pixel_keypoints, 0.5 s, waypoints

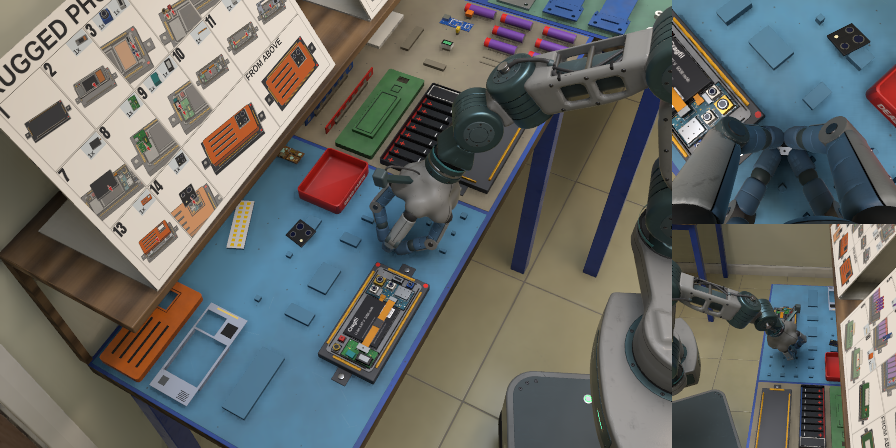R 92 24 1250, -41 65 64, 39 -51 77, 14, tips 0 -13 156, 13 0 155, 0 19 157, -18 0 158. Base. Camera 1061, -8 -58 -81

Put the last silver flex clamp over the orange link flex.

R623414484583496489587487481t500500501i500500500m500496498r505500498 B500500500
